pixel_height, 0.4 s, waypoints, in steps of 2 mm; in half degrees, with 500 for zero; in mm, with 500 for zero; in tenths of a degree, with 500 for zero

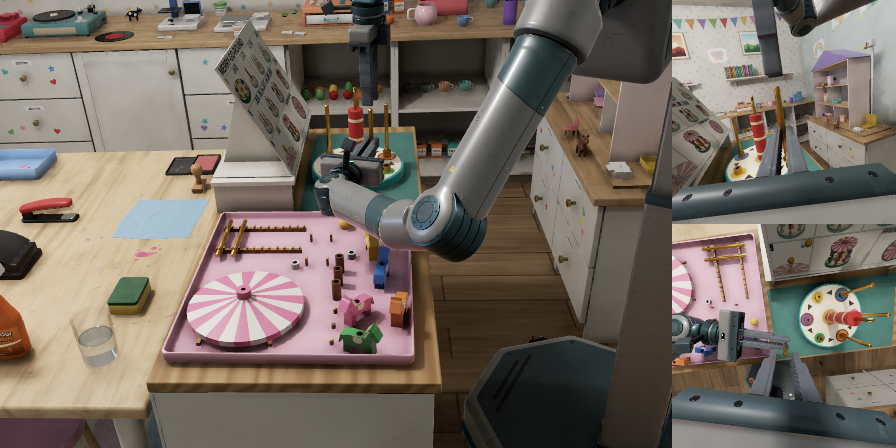R 48 534 1461, 0 100 0, 33 0 95, 26. L 49 645 1463, 33 0 95, 95 0 -33, 9. Base. Camera 1570, -3 50 86, 100 5 0

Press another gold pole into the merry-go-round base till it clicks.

R369100513 L371142462500500500491 B500500500
